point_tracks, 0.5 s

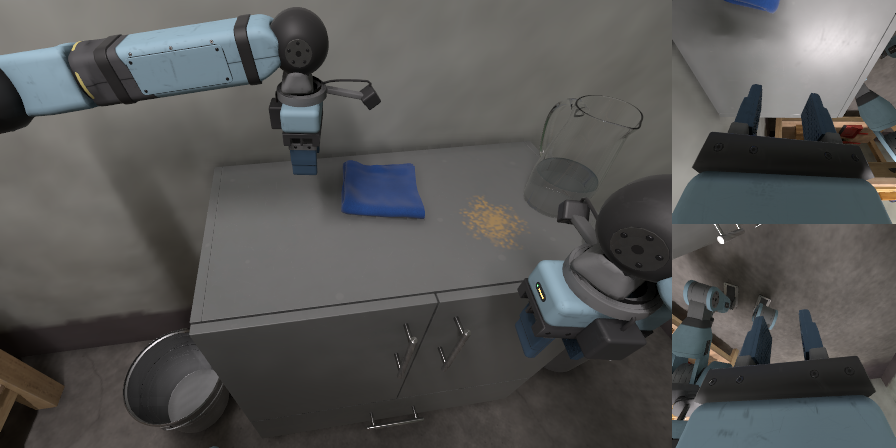R 232 122 365, 0 69 73, 100 4 -3, 36. L -48 -112 556, 0 68 73, -3 73 -68, 50. Camera 1291, 0 -68 -73
0: (617.4, 271.3, 0.278)
1: (523.1, 334.8, 0.366)
2: (576.3, 337.2, 0.364)
10: (300.4, 83.1, 0.469)
11: (303.7, 168.2, 0.532)
12: (307.3, 142.9, 0.580)

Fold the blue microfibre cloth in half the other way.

done
